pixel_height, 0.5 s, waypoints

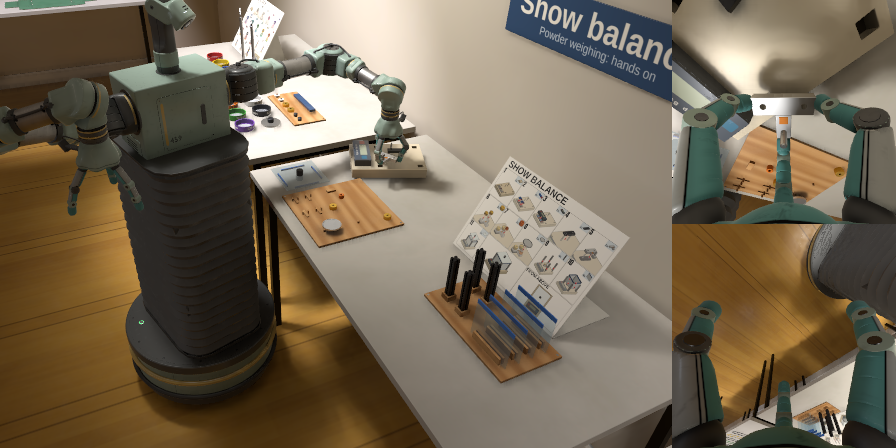R -504 724 1120, 0 100 0, 77 0 64, 142, tips 0 -82 147, 71 41 147, -71 41 147. L 192 952 1756, -1 100 1, 99 1 -11, 67, tips 0 45 146, 39 -24 147, -29 -17 145. Base. Camera 1029, 1 58 82, 100 -2 0

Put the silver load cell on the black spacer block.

R107196305500500500500 L397139090502431498485t500490498i490512497m504502499 B500500500
